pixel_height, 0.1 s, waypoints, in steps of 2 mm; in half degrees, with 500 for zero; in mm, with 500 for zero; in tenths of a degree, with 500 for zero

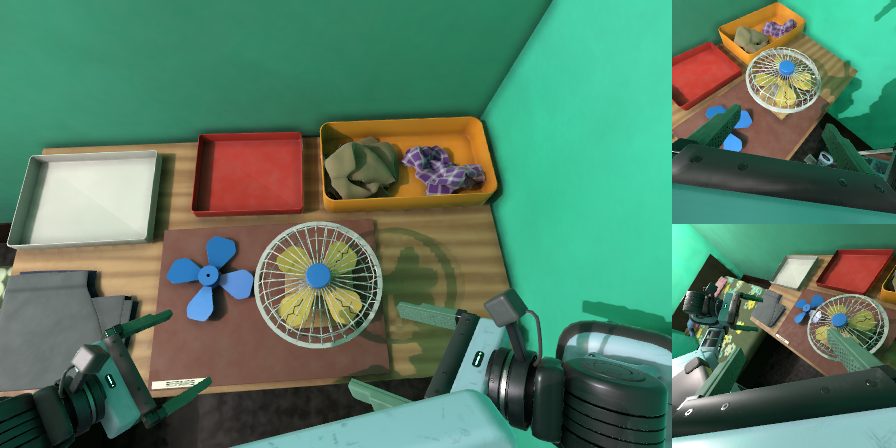R 72 451 24, -77 58 28, 55 38 74, 110. L -215 593 27, 59 66 46, 59 3 -81, 110. Base. Camera 1729, 3 93 37, 100 -3 0

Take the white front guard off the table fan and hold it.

R384346639500500500500 L180349568500500500500 B500545450
